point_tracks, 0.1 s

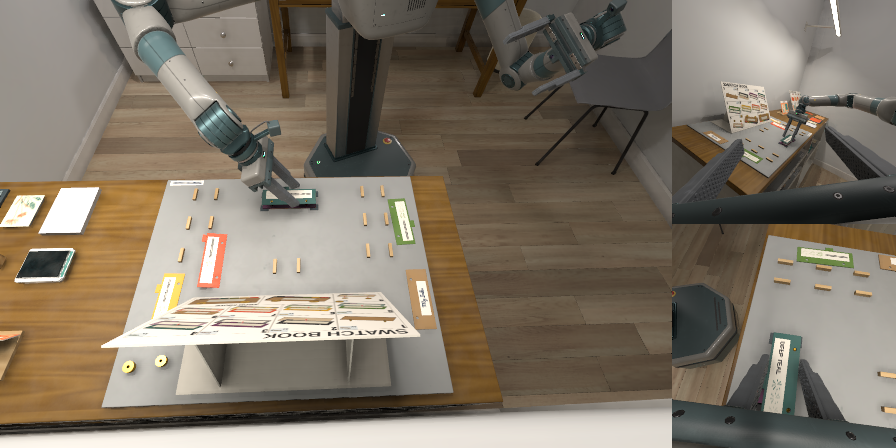R -110 -80 834, 46 44 77, 4 86 -51, 47. L 439 -372 747, -88 43 -20, -45 -89 7, 128. Base. Camera 722, 2 -52 -86
0: (263.2, 165.6, 0.742)
1: (292.8, 182.0, 0.852)
2: (292.1, 203.0, 0.817)
10: (562.4, 46.2, 0.771)
11: (508.8, 35.7, 0.752)
12: (540.1, 90.3, 0.742)
base: (0.000, 0.000, 0.000)

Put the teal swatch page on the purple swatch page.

0: (264.3, 168.6, 0.753)
1: (293.2, 185.5, 0.861)
2: (292.6, 204.4, 0.830)
10: (562.4, 46.2, 0.771)
11: (508.7, 35.7, 0.752)
12: (540.1, 90.3, 0.742)
